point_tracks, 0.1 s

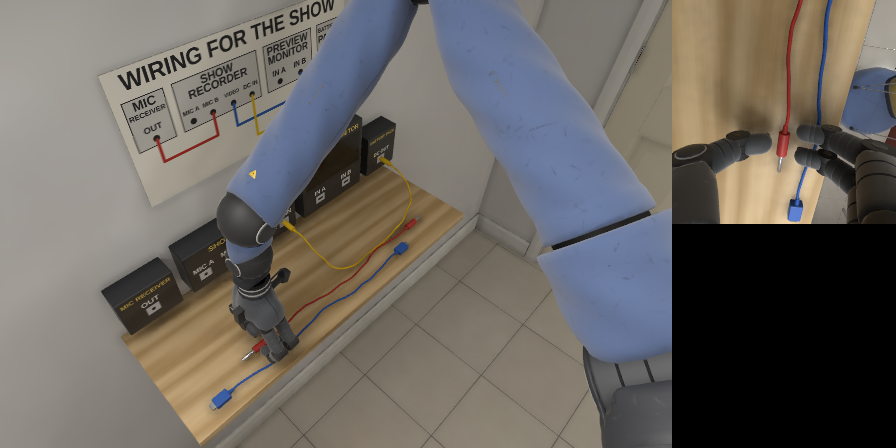R -149 239 927, -3 71 70, 75 47 -45, 26, tips 0 -25 158, 15 23 160, -15 24 160. Base. Camera 850, 0 -69 -72
0: (256.8, 305.5, 0.843)
1: (254.7, 333.1, 0.938)
2: (270.2, 346.5, 0.917)
3: (0.000, -0.025, 0.158)
4: (0.015, 0.023, 0.160)
5: (-0.015, 0.024, 0.160)
base: (0.000, 0.000, 0.000)

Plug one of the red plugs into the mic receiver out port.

0: (257.0, 308.0, 0.848)
1: (254.7, 335.2, 0.943)
2: (270.3, 348.8, 0.922)
4: (0.015, 0.024, 0.160)
